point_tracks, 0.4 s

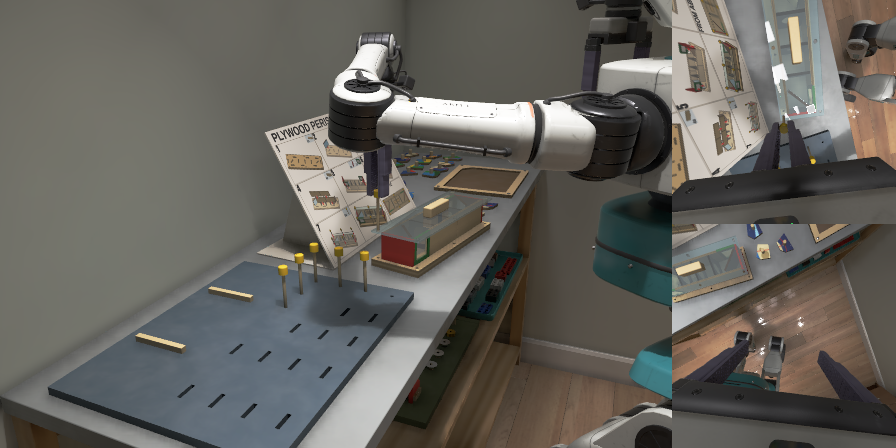R 557 -243 1204, 2 94 33, 88 -18 45, 128. L 81 -66 1146, 3 95 32, 79 17 -58, 15. Base. Camera 483, -2 -94 -34
0: (618.4, 41.0, 1.164)
1: (585.0, 106.2, 1.171)
2: (634.0, 99.7, 1.237)
10: (376.4, 126.5, 1.107)
11: (384.5, 189.9, 1.136)
12: (369.5, 187.4, 1.156)
base: (0.000, 0.000, 0.000)

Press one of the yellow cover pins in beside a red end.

0: (618.4, 41.0, 1.164)
1: (585.1, 106.2, 1.171)
2: (634.1, 99.7, 1.237)
10: (376.7, 151.9, 1.122)
11: (381.5, 213.2, 1.156)
12: (372.9, 211.5, 1.167)
